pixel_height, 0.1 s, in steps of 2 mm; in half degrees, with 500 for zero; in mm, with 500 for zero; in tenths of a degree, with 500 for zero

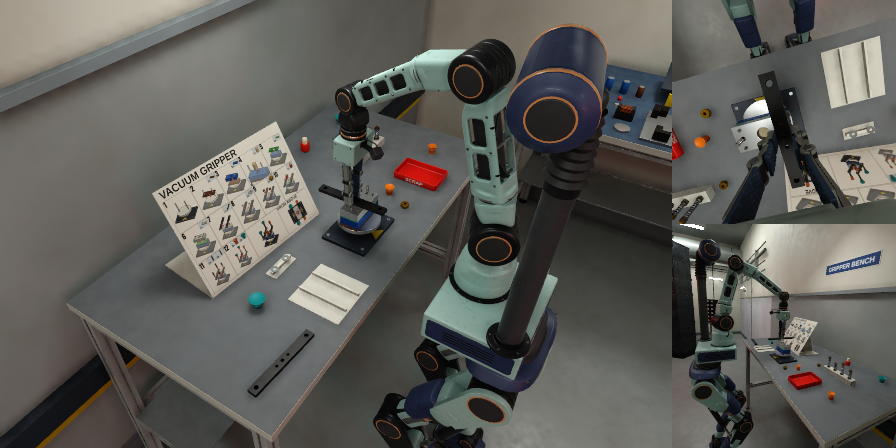R 42 847 1100, 0 100 0, -54 0 -84, 23. Base. Camera 1857, 0 65 76, 100 0 0

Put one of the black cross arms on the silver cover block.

R351194502500500500477 B500500500
